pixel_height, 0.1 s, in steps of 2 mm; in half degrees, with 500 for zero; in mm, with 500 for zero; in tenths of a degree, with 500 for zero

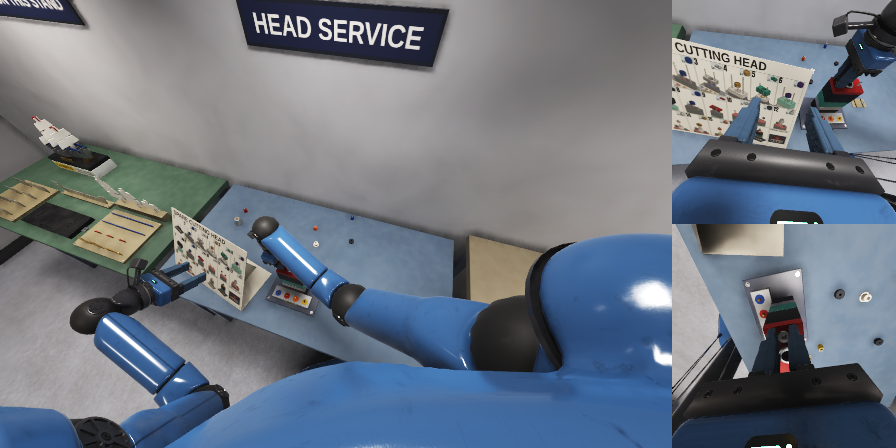R -203 753 377, 0 100 1, 32 -1 95, 17. L -441 644 293, 39 57 72, 88 0 -48, 64. Base. Camera 1745, 0 80 60, 100 0 0

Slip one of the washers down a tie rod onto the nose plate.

R280263494500500500483 L192271550 B500500500
